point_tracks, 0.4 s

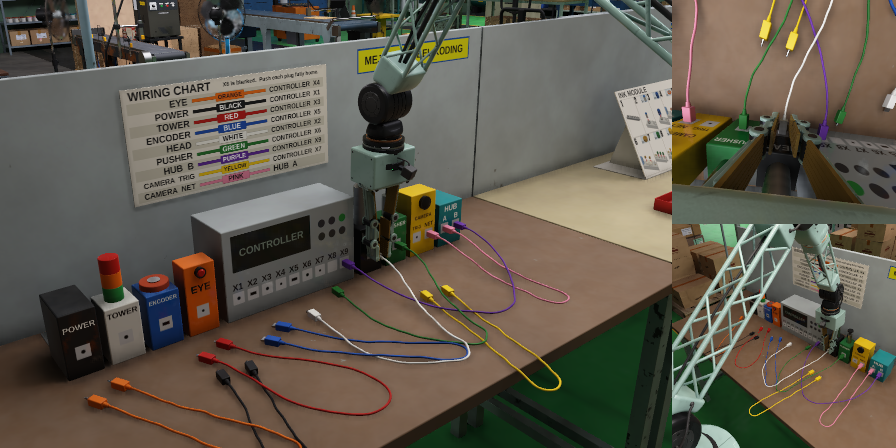R 99 54 1527, -1 91 41, -79 24 -56, 22. Base. Camera 1540, -2 -93 -37
0: (380.2, 197.8, 1.478)
1: (385.1, 244.3, 1.539)
2: (371.3, 249.0, 1.516)
base: (0.000, 0.000, 0.000)

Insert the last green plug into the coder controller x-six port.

0: (381.0, 195.2, 1.476)
1: (387.0, 241.5, 1.539)
2: (370.4, 247.1, 1.511)
